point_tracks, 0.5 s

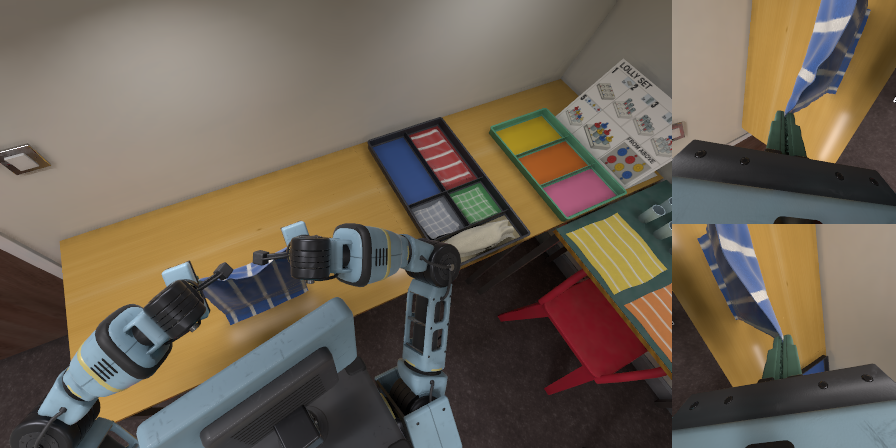R -97 49 810, -25 -5 97, -32 -94 -13, 1. L -312 129 762, -25 -4 97, 32 94 13, 2. Base. Camera 1943, 4 -46 -89
0: (301.7, 250.1, 0.694)
1: (295.1, 248.2, 0.812)
2: (292.0, 239.6, 0.809)
10: (184.0, 294.8, 0.646)
11: (195.2, 286.0, 0.764)
12: (191.4, 276.9, 0.761)
base: (0.000, 0.000, 0.000)

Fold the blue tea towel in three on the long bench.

0: (301.6, 250.0, 0.695)
1: (294.9, 247.7, 0.812)
2: (292.1, 239.8, 0.809)
10: (184.0, 294.4, 0.646)
11: (195.0, 285.5, 0.763)
12: (191.6, 277.1, 0.761)
base: (0.051, -0.001, -0.004)
